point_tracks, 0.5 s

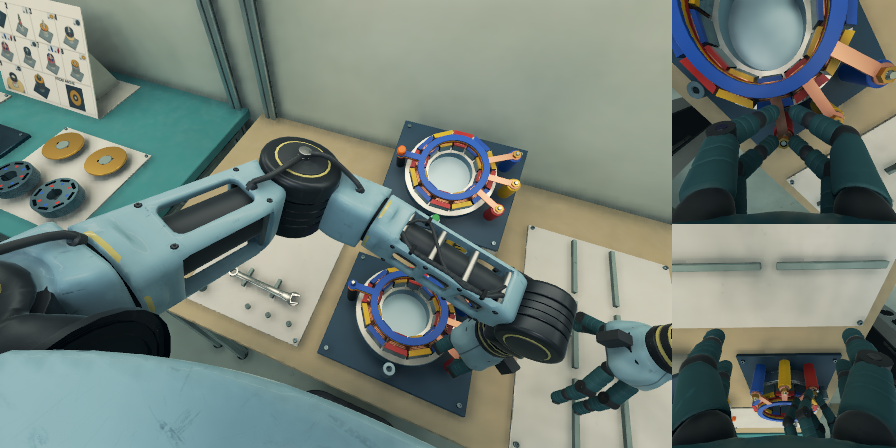R 380 220 506, -23 45 86, -38 77 -51, 112, tips 19 -66 132, 19 66 131, -19 66 131, -19 -66 131. L 207 213 535, -4 49 87, 88 -40 27, 8, tips 19 12 131, 19 -12 131, -19 -13 131, -19 12 131. Base. Camera 1531, 0 -55 -83
0: (652.2, 351.3, 0.403)
1: (570.2, 321.1, 0.540)
2: (570.1, 402.2, 0.473)
3: (0.019, -0.066, 0.132)
4: (0.019, 0.066, 0.131)
5: (-0.019, 0.066, 0.131)
6: (-0.019, -0.066, 0.131)
10: (489.9, 335.4, 0.431)
11: (462.9, 343.8, 0.539)
12: (450.1, 352.1, 0.531)
13: (0.019, 0.012, 0.131)
14: (0.019, -0.012, 0.131)
15: (-0.019, -0.013, 0.131)
16: (-0.019, 0.012, 0.131)
base: (0.000, 0.000, 0.000)

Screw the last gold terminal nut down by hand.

0: (652.1, 351.2, 0.403)
1: (570.1, 321.0, 0.540)
2: (570.0, 402.1, 0.473)
4: (0.019, 0.066, 0.132)
5: (-0.019, 0.066, 0.132)
6: (-0.019, -0.067, 0.131)
10: (492.2, 334.8, 0.431)
11: (468.8, 346.0, 0.537)
12: (452.6, 347.4, 0.536)
15: (-0.019, -0.007, 0.129)
16: (-0.019, 0.006, 0.129)
